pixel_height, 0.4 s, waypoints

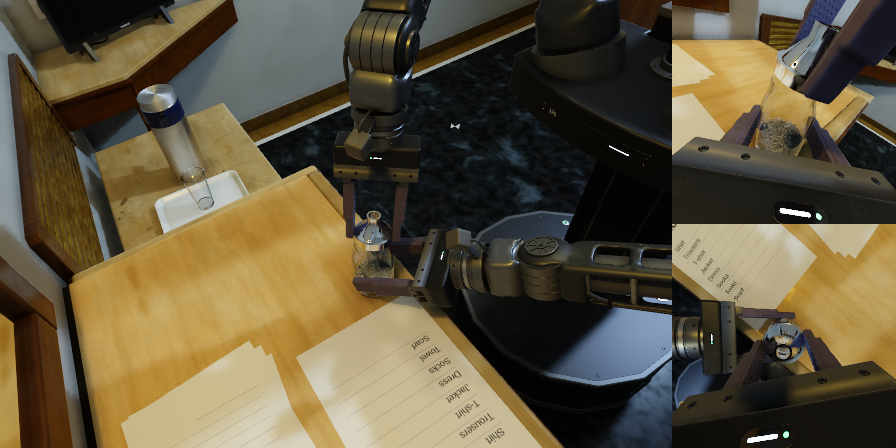R -1 498 432, -10 97 -22, -99 -7 14, 57. L -11 584 429, -87 34 34, 36 0 93, 65. Camera 624, -8 74 67, 99 11 0

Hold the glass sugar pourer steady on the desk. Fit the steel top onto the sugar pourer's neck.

R372235114500500500491 L369265040500499500490
